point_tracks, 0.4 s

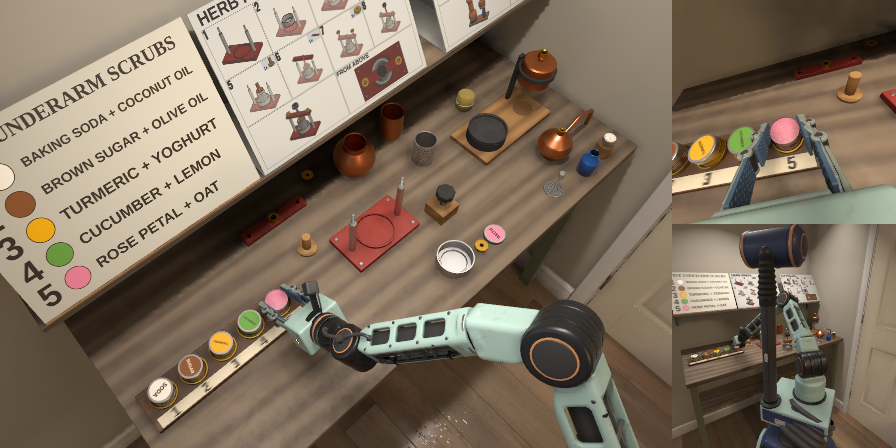R -122 160 1225, -55 -18 81, 73 -58 36, 46. Base. Camera 1174, 0 -53 -85
0: (306.3, 317.3, 1.127)
1: (264.7, 309.3, 1.213)
2: (288.7, 289.4, 1.237)
base: (0.000, 0.000, 0.000)

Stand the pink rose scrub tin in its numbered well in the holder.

0: (306.4, 318.3, 1.131)
1: (262.2, 312.6, 1.214)
2: (291.6, 288.2, 1.243)
